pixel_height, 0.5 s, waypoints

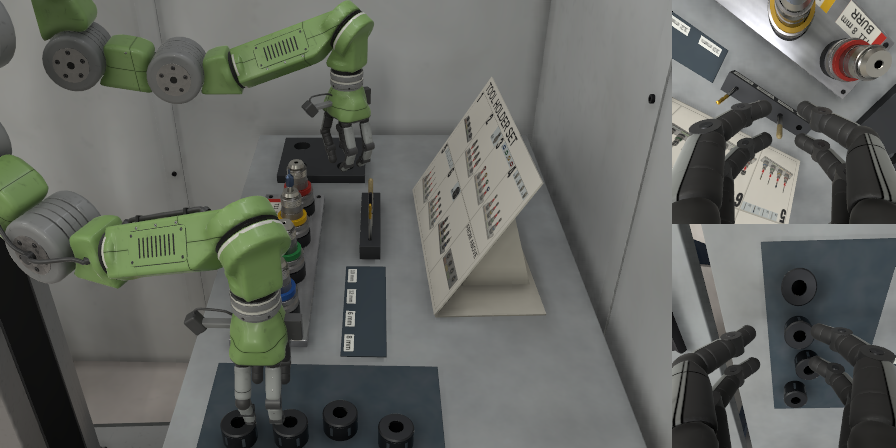R -109 695 646, 0 100 0, 5 0 100, 52, tips 18 -34 147, 18 34 147, -18 34 147, -18 -34 147. L 3 645 1196, -2 100 0, -51 -1 86, 23, tips 18 20 147, 18 -20 146, -18 -20 146, -18 19 146. Base. Camera 812, -1 55 83, 100 3 0

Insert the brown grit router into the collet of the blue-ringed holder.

R266393117500500500501t500500500i500500500m500500500r500499500 L377170120500498498501t500500500i500500500m500500500r500500500 B500500500
